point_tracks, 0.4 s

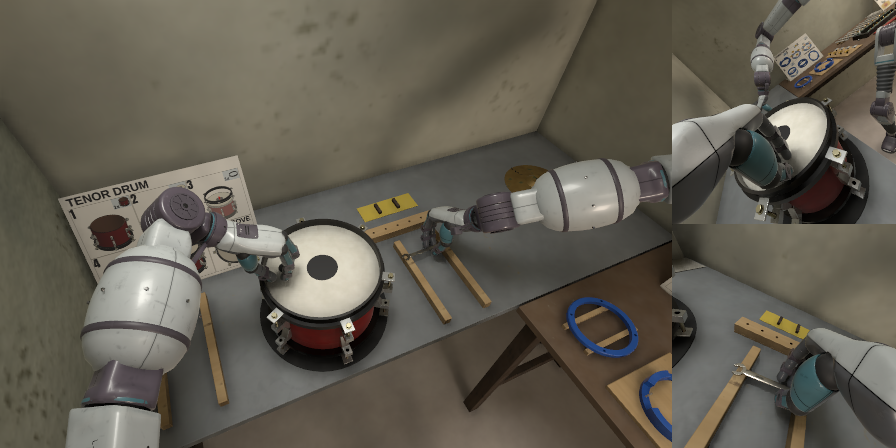R 274 61 1070, -14 73 67, -35 -67 65, 14, tips 21 41 153, 30 76 155, 6 75 154. L -126 106 805, 16 62 77, -95 30 -4, 6, tips 21 -45 153, 30 -71 155, 6 -72 154. Base. Camera 877, 0 -66 -75
0: (445.8, 213.1, 0.990)
1: (434.6, 248.9, 1.059)
2: (428.3, 240.3, 1.082)
3: (0.021, 0.041, 0.153)
4: (0.030, 0.076, 0.155)
5: (0.006, 0.075, 0.154)
10: (258.0, 239.7, 0.713)
11: (270.2, 274.3, 0.805)
12: (281.9, 270.6, 0.806)
13: (0.021, -0.045, 0.153)
14: (0.030, -0.071, 0.155)
15: (0.006, -0.072, 0.154)
base: (0.000, 0.000, 0.000)

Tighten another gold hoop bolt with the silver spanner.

0: (443.0, 219.8, 0.976)
1: (434.6, 249.9, 1.063)
2: (428.2, 240.4, 1.082)
3: (0.020, 0.040, 0.153)
4: (0.030, 0.075, 0.155)
5: (0.006, 0.076, 0.154)
10: (258.0, 241.7, 0.718)
11: (269.2, 276.3, 0.809)
12: (283.2, 271.8, 0.810)
13: (0.021, -0.039, 0.154)
